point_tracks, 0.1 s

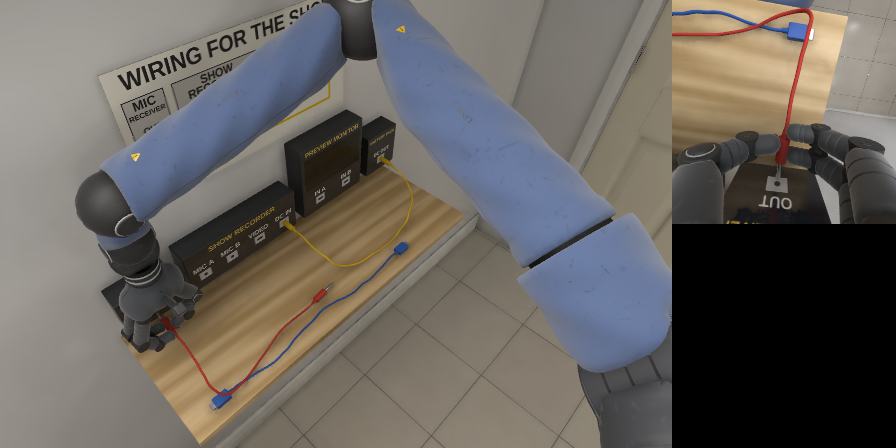R -317 203 872, -2 68 73, -65 55 -53, 6, tips 0 -16 158, 15 12 160, -15 13 160. Base. Camera 850, 0 -69 -72
0: (153.1, 293.1, 0.784)
1: (175.8, 323.9, 0.879)
2: (164.5, 333.0, 0.865)
3: (0.000, -0.016, 0.158)
4: (0.015, 0.012, 0.160)
5: (-0.015, 0.013, 0.160)
base: (0.000, 0.000, 0.000)

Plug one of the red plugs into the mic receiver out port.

0: (152.0, 292.7, 0.784)
1: (173.5, 324.6, 0.877)
2: (164.8, 331.6, 0.867)
3: (0.000, -0.006, 0.152)
4: (0.015, 0.004, 0.156)
5: (-0.015, 0.004, 0.156)
